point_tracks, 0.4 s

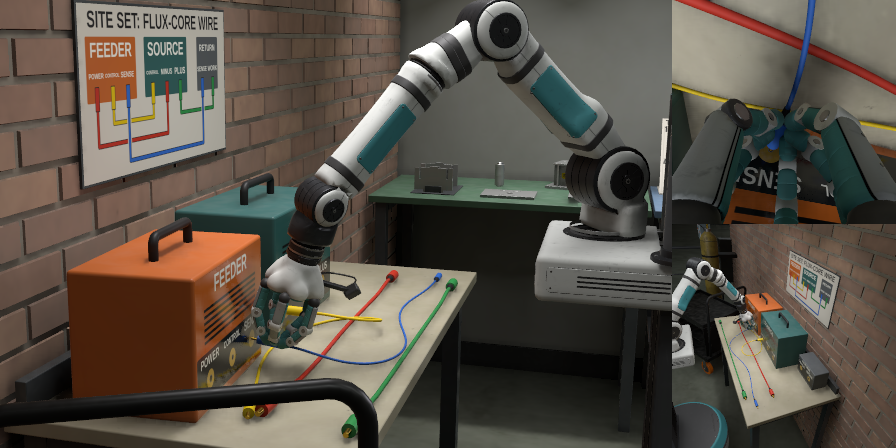R -100 194 1603, -30 92 26, -73 -5 -68, 9, tips 0 -14 144, 13 -3 144, 5 7 142, -5 14 146, -15 -6 146. Base. Camera 1359, 1 -98 -20
0: (296.7, 273.5, 1.572)
1: (282.5, 336.9, 1.613)
2: (269.5, 337.4, 1.593)
3: (0.000, -0.014, 0.144)
4: (0.013, -0.003, 0.144)
5: (0.005, 0.007, 0.142)
6: (-0.005, 0.014, 0.146)
7: (-0.015, -0.006, 0.146)
base: (0.000, 0.000, 0.000)

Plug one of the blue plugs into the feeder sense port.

0: (297.0, 272.9, 1.571)
1: (281.1, 335.9, 1.612)
2: (268.1, 336.2, 1.592)
3: (0.000, -0.015, 0.145)
4: (0.014, -0.003, 0.144)
5: (0.005, 0.008, 0.142)
6: (-0.006, 0.014, 0.146)
7: (-0.016, -0.006, 0.146)
